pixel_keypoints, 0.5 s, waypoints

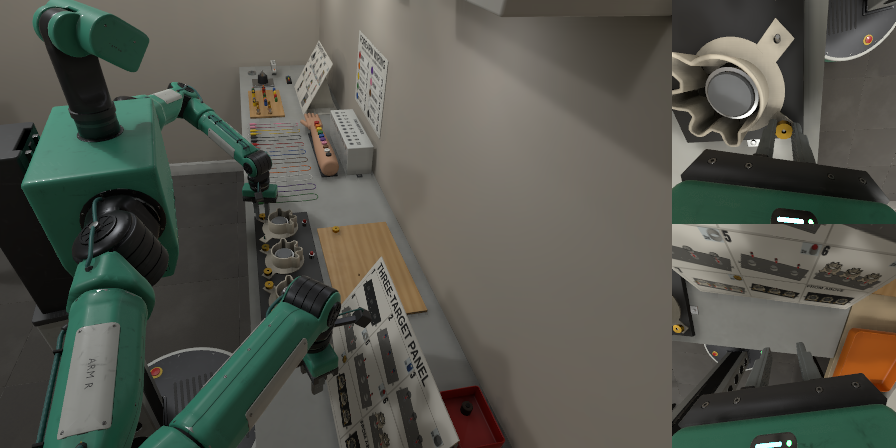R -46 286 765, -4 78 62, 48 56 -67, 36. L -257 -30 1435, -3 78 62, -100 -5 1, 22. Base. Camera 900, 3 -78 -62

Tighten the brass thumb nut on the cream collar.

R475668500 L423443501425484505427488496 B500500500
